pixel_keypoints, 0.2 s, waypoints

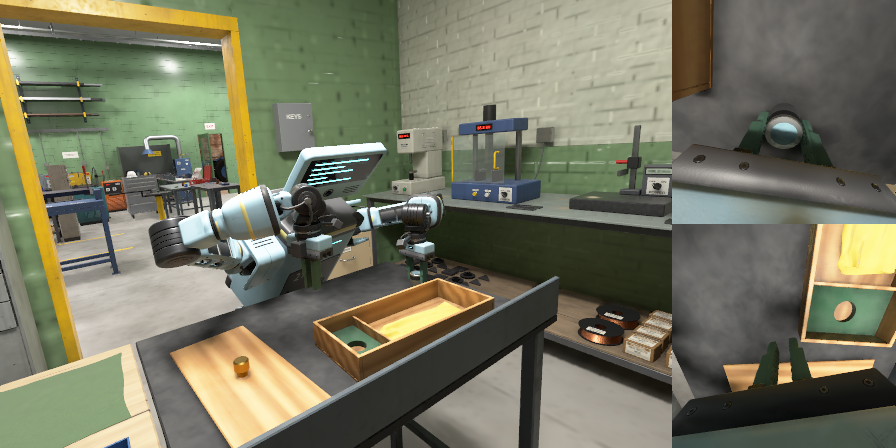R -57 145 884, 7 98 21, 75 9 -65, 16. L 262 173 1170, 7 97 21, -56 -13 82, 43. Base. Camera 463, -8 -97 -21

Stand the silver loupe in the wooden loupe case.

R472516500 L578525501573576496586581504 B500500500
